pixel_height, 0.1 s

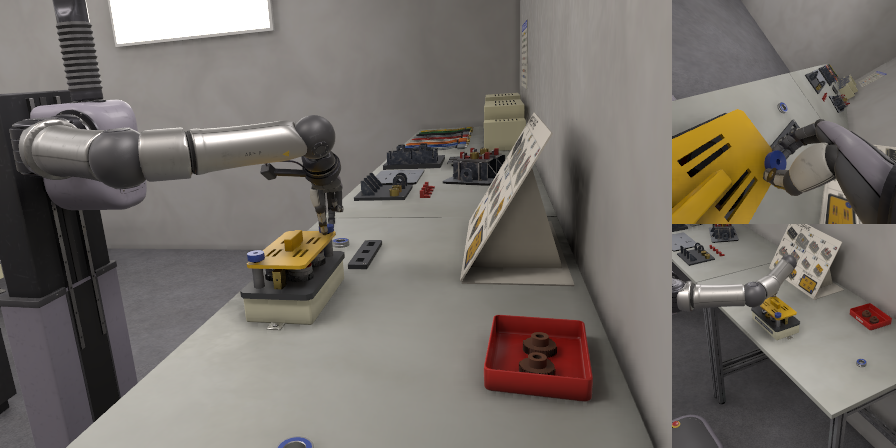R -39 267 1007, 0 100 0, 17 0 99, 19, tips 12 22 104, 20 53 105, 6 54 105, -8 34 51. Base. Camera 380, -2 25 97, 100 8 0

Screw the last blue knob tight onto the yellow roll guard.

R325225113500542500485t503530487i497485494m499487494r500500498 B500500500
